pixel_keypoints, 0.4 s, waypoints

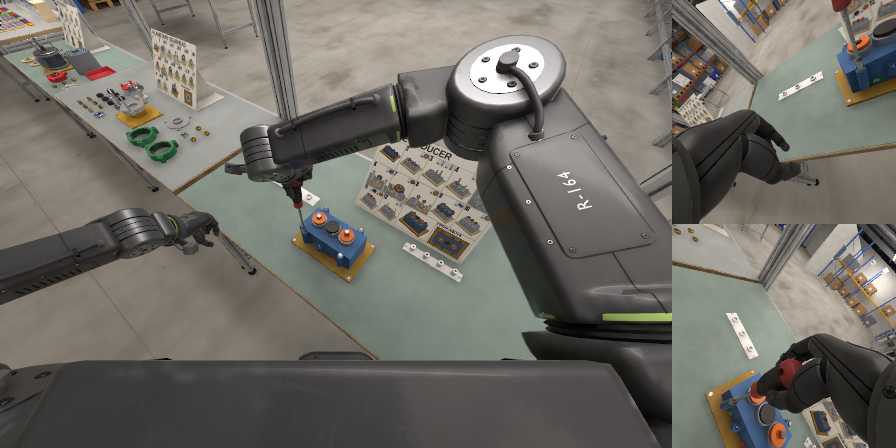R -100 -87 540, 0 56 83, 18 -82 55, 29, tips 13 18 104, 21 60 106, 4 59 105, -9 36 47, -18 35 43. L -322 37 586, 0 56 83, -17 82 -55, 10, tips 13 -24 105, 13 -56 106, 5 -37 62, -9 -34 55, -18 -33 50. Base. Head 0 56. Camera 1550, 0 -56 -83

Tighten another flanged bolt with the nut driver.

R449382502463457499453433503t500495500i500505500m500506500r501499500l500500502 L352478500375525504380514496t500501500i500500500m500501499r500500500l500500500 B500500501 E499500
